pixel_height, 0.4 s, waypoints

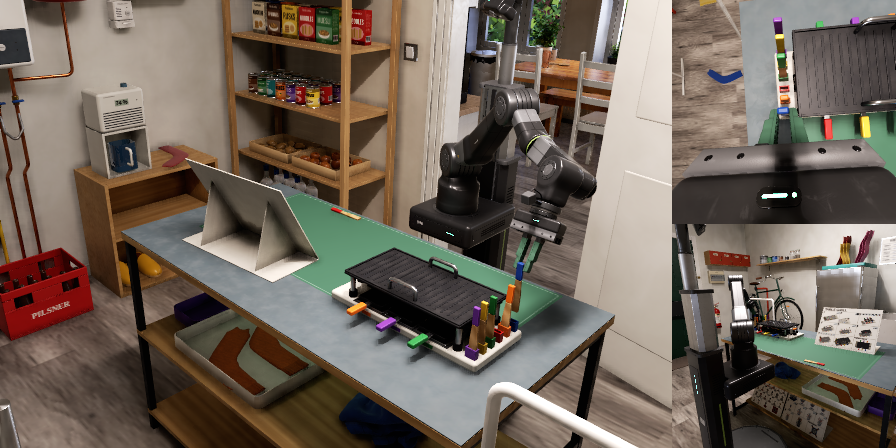R 436 676 1304, -35 87 -34, -70 -1 72, 15. Base. Camera 875, 0 40 92, 100 -1 0

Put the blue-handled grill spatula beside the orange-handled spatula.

R521270184500500500485 B500500500
